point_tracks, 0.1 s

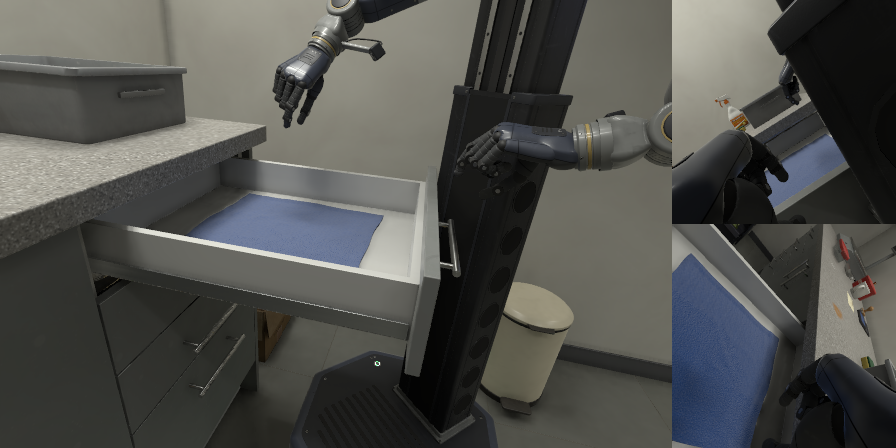R -84 -212 736, -33 80 51, -43 35 -83, 22, tips 15 21 124, 15 72 125, 6 44 75, -10 41 66, -22 39 60. L 216 -68 565, -51 58 64, 74 67 -1, 22, tips 15 -21 124, 15 -73 125, 7 -43 74, -10 -40 66, -22 -39 60. Camera 1067, 7 -91 -41
0: (310.9, 58.3, 0.675)
1: (298.9, 117.7, 0.753)
2: (288.0, 120.0, 0.719)
3: (0.015, 0.021, 0.124)
4: (0.015, 0.072, 0.125)
5: (0.006, 0.044, 0.075)
6: (-0.010, 0.041, 0.066)
7: (-0.022, 0.039, 0.060)
10: (539.8, 121.6, 0.489)
11: (483.2, 188.8, 0.565)
12: (462.9, 170.7, 0.565)
13: (0.015, -0.021, 0.124)
14: (0.015, -0.073, 0.125)
15: (0.007, -0.043, 0.074)
16: (-0.010, -0.040, 0.066)
17: (-0.022, -0.039, 0.060)

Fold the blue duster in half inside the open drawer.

0: (309.5, 66.5, 0.681)
1: (295.4, 123.6, 0.759)
2: (284.9, 126.3, 0.724)
10: (520.1, 112.6, 0.500)
11: (471.6, 182.2, 0.575)
12: (451.4, 164.7, 0.581)
13: (0.015, -0.020, 0.124)
